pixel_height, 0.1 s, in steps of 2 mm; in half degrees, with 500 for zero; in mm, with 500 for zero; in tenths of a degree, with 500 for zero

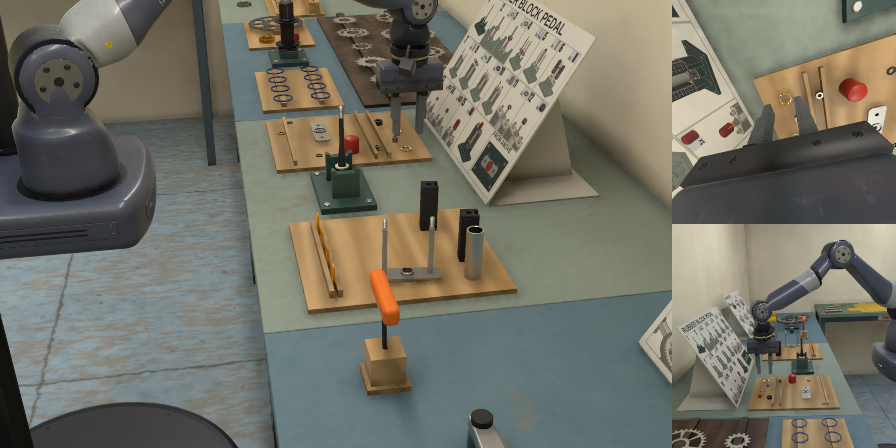R 119 553 1397, -1 100 0, -99 -1 -16, 31. Base. Camera 1456, -1 47 88, 100 2 0

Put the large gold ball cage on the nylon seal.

R407131447500500500500 B500500500
